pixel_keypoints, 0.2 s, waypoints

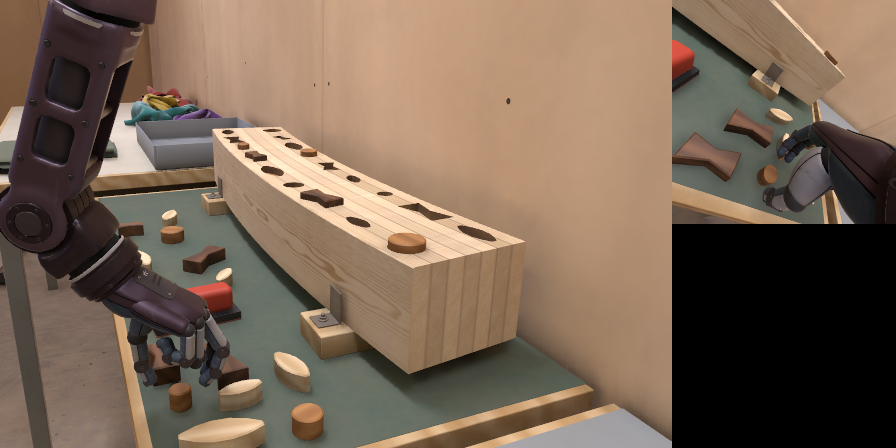R -155 146 600, -1 95 30, 99 -3 15, 40, tips 12 13 104, 20 65 105, 5 65 105, -9 34 55, -18 32 50. Base. Camera 1126, 1 -95 -31

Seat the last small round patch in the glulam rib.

R336578512324746514364742508t500510500i500489500m500488500r500500499l500500500 B500500500
